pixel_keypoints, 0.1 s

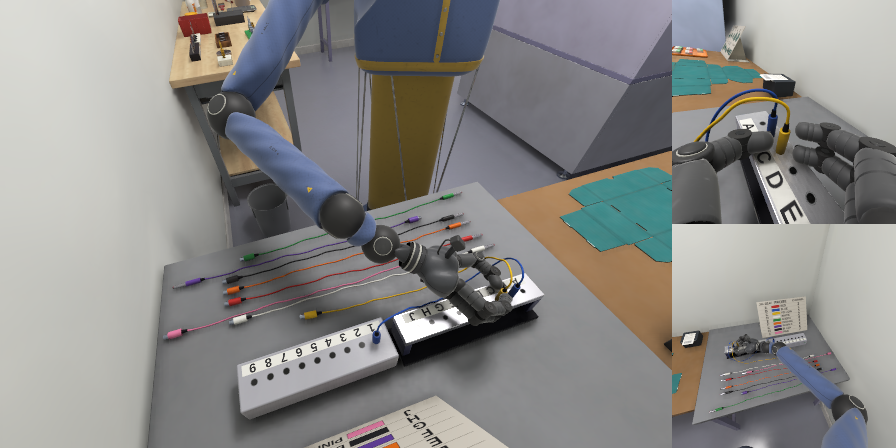R 332 141 599, 92 39 0, -27 64 -72, 23, tips 0 -24 159, 15 22 160, -15 21 160. Base. Camera 652, -5 -68 -73

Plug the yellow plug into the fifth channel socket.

R605564499659585503662614496t500498501i500502500m500503500 B500500500
